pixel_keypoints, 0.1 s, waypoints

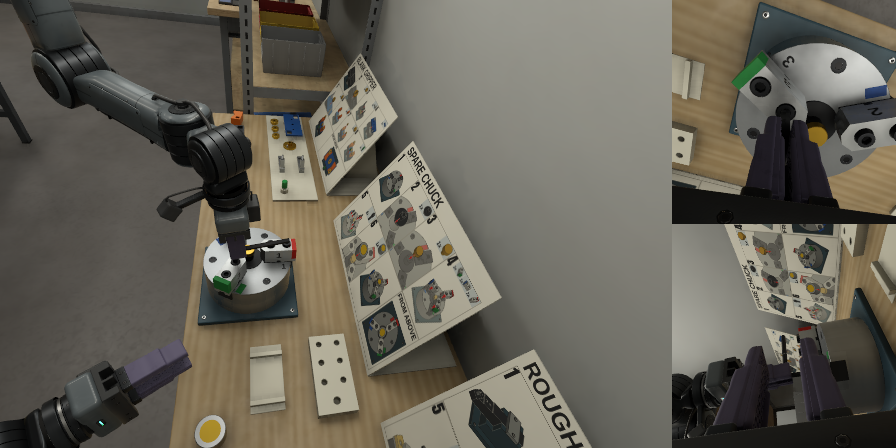R -231 195 503, 76 -38 53, -15 70 70, 28. L -181 46 631, -9 70 71, -30 -70 64, 8. Base. Camera 663, 15 -70 -70

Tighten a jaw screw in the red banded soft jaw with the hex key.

R249778502340685501345706501 L393465497399530495403542504 B500500500
